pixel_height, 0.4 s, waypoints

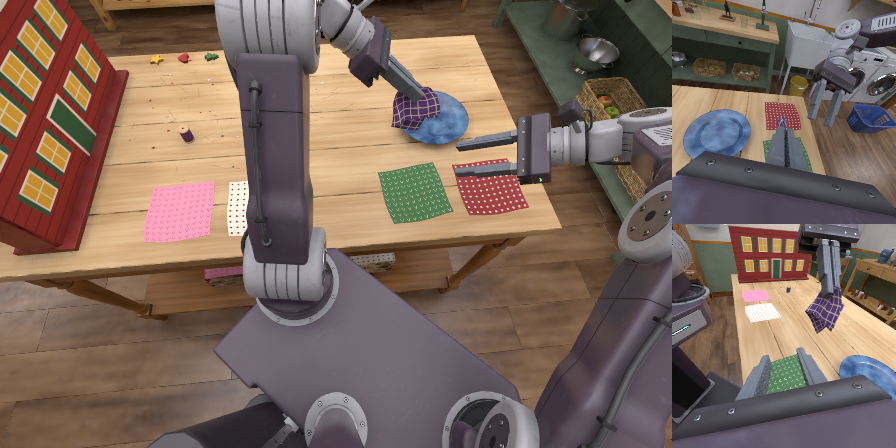R 252 502 391, -80 54 25, 12 -26 96, 44. L 156 439 505, 78 61 -14, -15 -3 -99, 3. Camera 698, 0 90 44, 100 0 0

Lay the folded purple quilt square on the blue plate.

R467142224485512540500 L402094297501517489498
